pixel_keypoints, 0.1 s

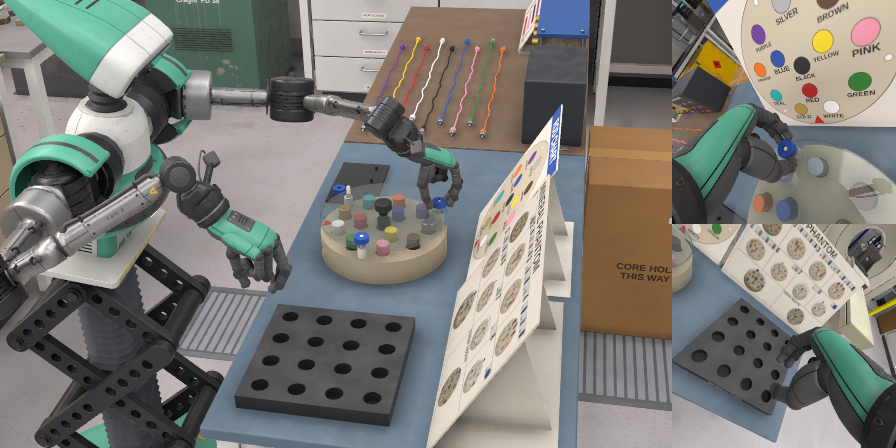R -122 91 1524, 5 86 51, 98 6 -19, 31, tips 15 24 124, 23 70 125, 6 70 125, -10 40 66, -22 39 59. L 202 -46 1883, 5 86 51, -93 23 -30, 24, tips 15 -28 124, 24 -67 126, 6 -67 126, -10 -40 66, -21 -39 59. Base. Camera 1039, -5 -85 -52

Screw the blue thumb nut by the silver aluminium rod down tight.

R416487500409582500437585500t500500500i500500500m500500500r500500500l500500500 L601382500595465503608462498t500496499i499503499m500503499r500500500l500500500 B500500500
